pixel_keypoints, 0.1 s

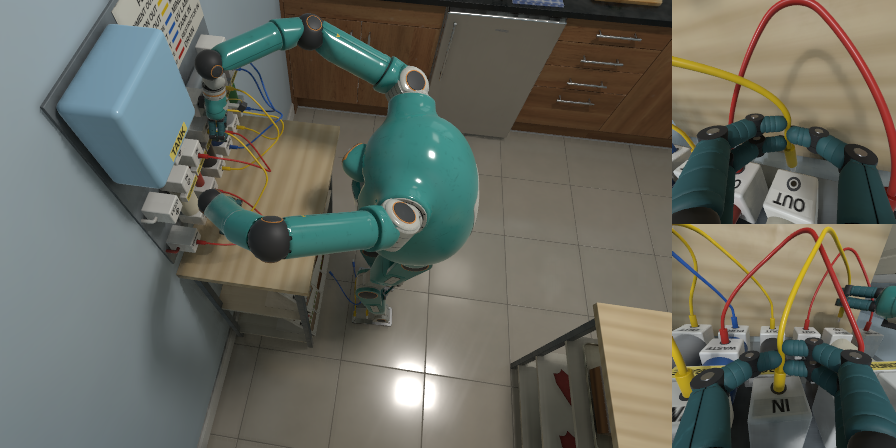R -335 -259 1247, -9 59 80, -2 81 -59, 0, tips 0 -11 130, 12 6 131, -12 6 131. L -320 -19 1318, -2 15 99, -32 94 -15, 0, tips 0 11 131, 12 -5 131, -12 -4 131. Base. Camera 2109, 0 -48 -88

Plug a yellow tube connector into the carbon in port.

R377317501384363501382370501t500506497i500494497m500495497 L386479501395494501397485501t500492495i500505497m500506497
